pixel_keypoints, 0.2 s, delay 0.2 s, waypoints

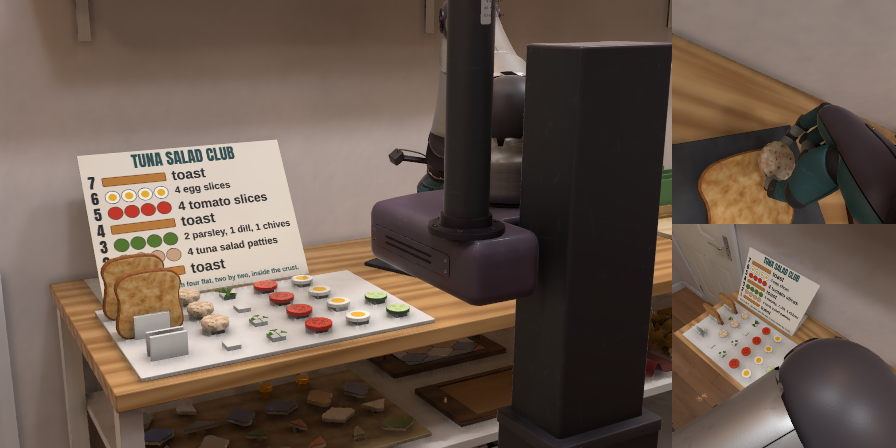R 202 2 1868, 1 97 25, -10 -24 96, 26, tips 15 19 124, 15 74 125, 7 45 63, -10 43 55, -22 42 51. Base. Camera 529, -1 -97 -24

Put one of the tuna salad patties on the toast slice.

R590436502590517505588512498t501517497i502485497m500500500r500500500l501499501 B500500500
